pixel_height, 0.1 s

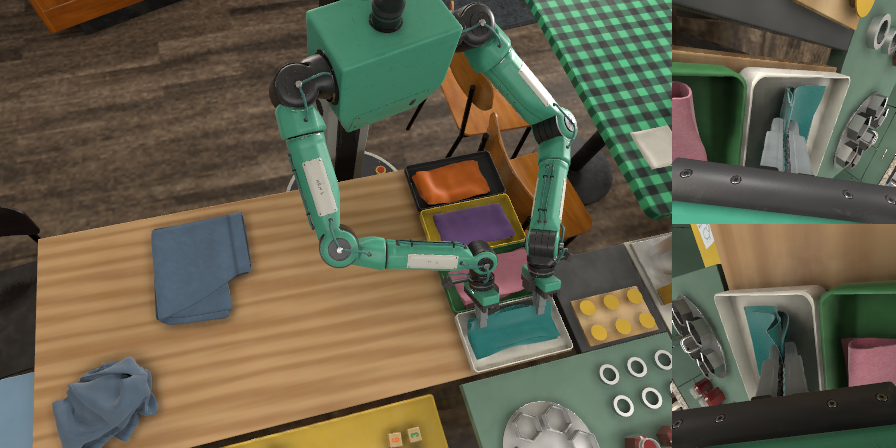R 448 1260 273, 17 74 -65, -18 67 72, 3. L 616 1259 310, 16 74 -65, 18 -67 -72, 4. Base. Camera 1293, 3 91 41, 100 -3 0

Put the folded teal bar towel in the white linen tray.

R480321032498500500514 L538307035498500500515 B500500500
